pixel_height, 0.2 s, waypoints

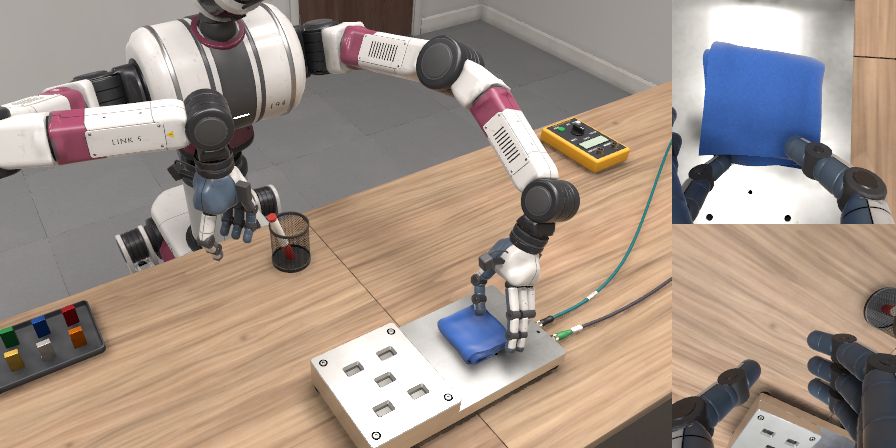R -191 714 849, 0 100 0, 42 0 91, 39, tips 0 -29 145, 23 28 147, 0 28 147, -23 27 147. L 256 851 811, -36 91 -18, -48 -2 88, 81, tips 0 9 142, 23 -89 139, 0 -89 139, -23 -53 146. Camera 920, -1 62 78, 100 1 0

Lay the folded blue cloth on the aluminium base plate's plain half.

R225239207500500500500t500501500i500500500m500500500r500500500 L484311068497500498501t500500499i500500500m500500501r500500500
